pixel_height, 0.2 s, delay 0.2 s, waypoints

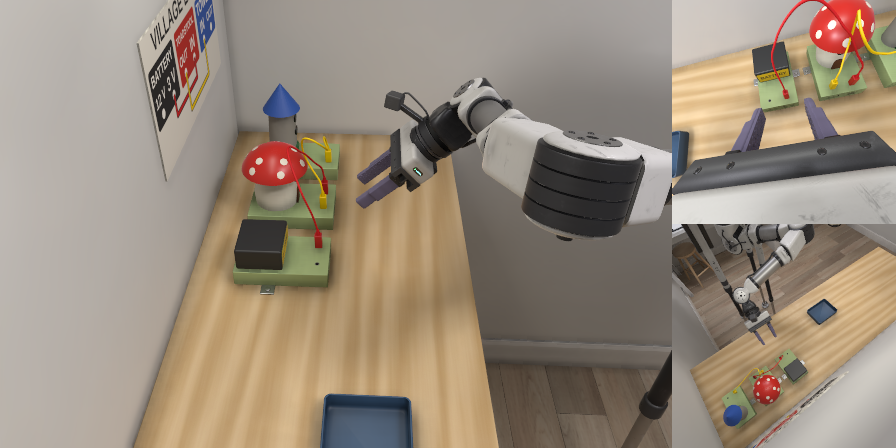R 47 602 839, -72 69 5, 6 -1 100, 56. Base. Camera 763, 0 63 78, 100 0 0

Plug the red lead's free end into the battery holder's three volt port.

R373173189500500499510 B500501500
